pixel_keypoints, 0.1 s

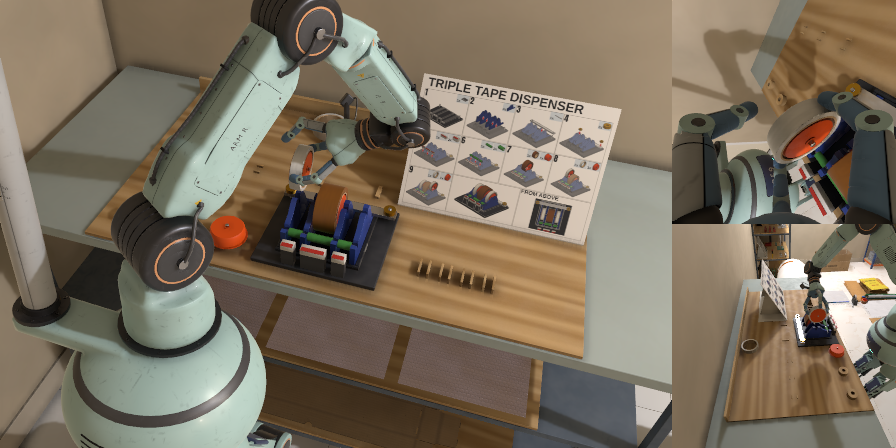R -76 -140 1331, -84 18 51, 46 72 51, 82, tips 0 -42 145, 49 21 147, -48 21 147. Base. Camera 1035, 3 -72 -69

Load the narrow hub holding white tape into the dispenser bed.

R516380502455376506476426499t500499500i484497499m518497499
